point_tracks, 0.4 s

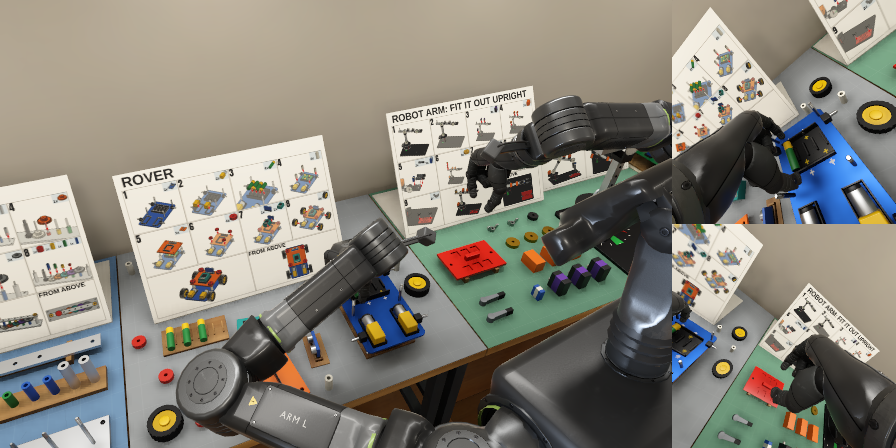R 268 -47 860, -1 77 64, -38 -59 71, 18, tips 15 24 124, 15 70 125, 7 43 74, -10 40 66, -21 39 59. L 36 116 917, -2 76 65, 38 61 -70, 39, tips 15 -9 124, 15 -84 125, 6 -43 74, -10 -40 66, -21 -39 60. Base. Camera 758, 0 -77 -64
0: (495.0, 140.3, 0.783)
1: (486.6, 203.4, 0.847)
2: (474.1, 191.9, 0.874)
3: (0.015, 0.024, 0.124)
4: (0.015, 0.070, 0.125)
5: (0.007, 0.043, 0.074)
6: (-0.010, 0.040, 0.066)
7: (-0.021, 0.039, 0.059)
10: (355.9, 237.1, 0.839)
11: (359.4, 292.9, 0.896)
12: (347.2, 271.8, 0.938)
13: (0.015, -0.009, 0.124)
14: (0.015, -0.084, 0.125)
15: (0.006, -0.043, 0.074)
16: (-0.010, -0.040, 0.066)
17: (-0.021, -0.039, 0.060)
base: (0.000, 0.000, 0.000)

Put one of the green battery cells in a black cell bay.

0: (494.9, 140.3, 0.784)
1: (486.7, 203.4, 0.847)
2: (474.1, 191.8, 0.874)
3: (0.015, 0.023, 0.124)
5: (0.006, 0.043, 0.074)
7: (-0.021, 0.039, 0.060)
10: (355.1, 232.6, 0.834)
11: (359.5, 289.2, 0.891)
12: (347.2, 268.3, 0.933)
